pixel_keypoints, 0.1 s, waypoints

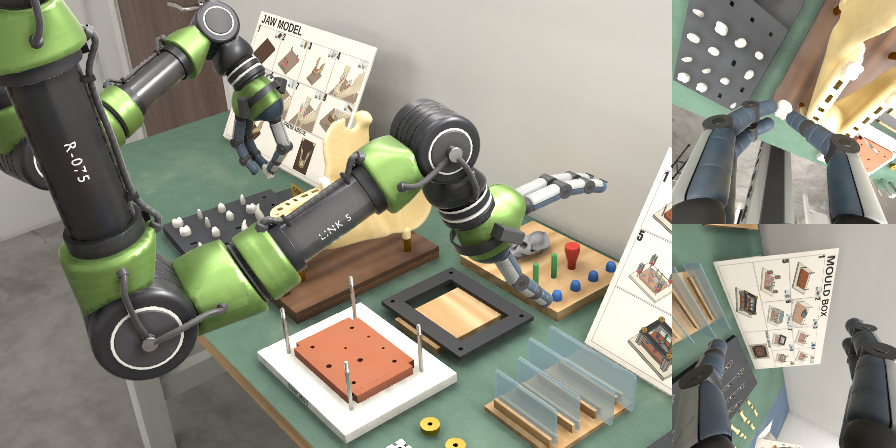R 268 20 1027, 85 18 50, 32 -92 -21, 126, tips 0 -75 146, 12 74 147, -12 74 147. L -117 -99 1467, 9 87 49, 85 20 -50, 10, tips 0 11 144, 12 -15 146, -12 -18 146. Base. Camera 809, -10 -87 -49

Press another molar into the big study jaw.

R648495499702607500749437500t500500500i500500500m500500500 L456304486470407489460404485t500492497i500510496m500500500 B500500500
